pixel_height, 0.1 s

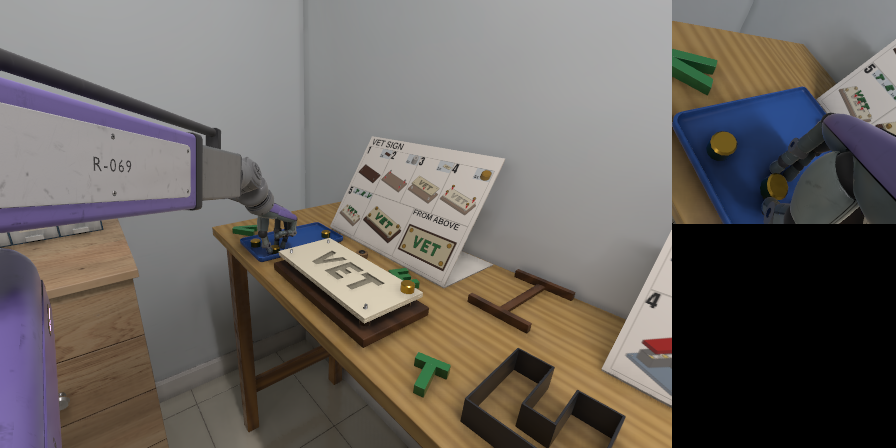R -145 369 800, 0 100 0, 52 0 85, 24, tips 15 26 122, 24 63 123, 6 66 123, -9 31 78, -18 32 70. Base. Camera 391, 1 36 93, 100 -2 0

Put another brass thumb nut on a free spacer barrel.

R274242029500500500483t501507499i500499500m500497499r500499496l501499496
